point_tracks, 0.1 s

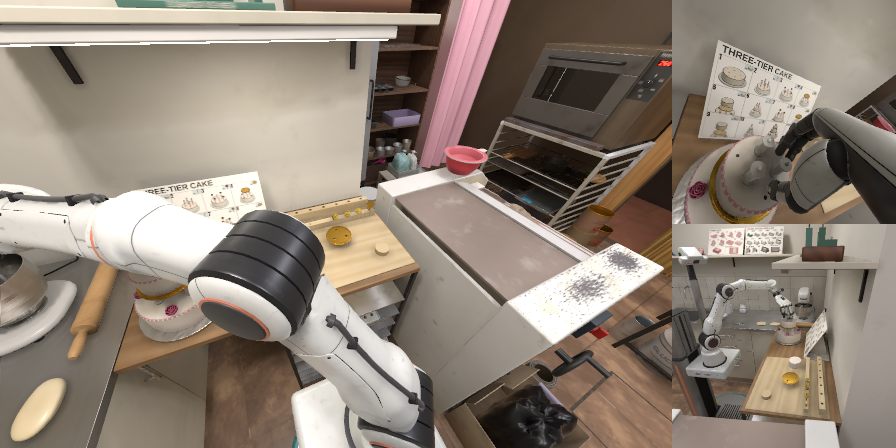R -461 83 593, -2 72 69, 24 -67 70, 43, tips 21 34 176, 34 98 178, 9 98 178, -14 57 90, -30 54 80. Base. Camera 1599, 0 -75 -66
0: (133.7, 221.6, 0.510)
1: (151.2, 263.8, 0.571)
2: (169.9, 245.6, 0.615)
3: (0.021, 0.034, 0.176)
4: (0.034, 0.098, 0.178)
5: (0.009, 0.098, 0.178)
6: (-0.014, 0.057, 0.090)
7: (-0.030, 0.054, 0.080)
base: (0.000, 0.000, 0.000)

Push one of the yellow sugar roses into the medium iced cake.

0: (133.4, 221.1, 0.510)
1: (150.9, 263.5, 0.571)
2: (169.6, 245.2, 0.615)
3: (0.021, 0.035, 0.176)
5: (0.009, 0.099, 0.178)
6: (-0.014, 0.057, 0.092)
7: (-0.029, 0.054, 0.082)
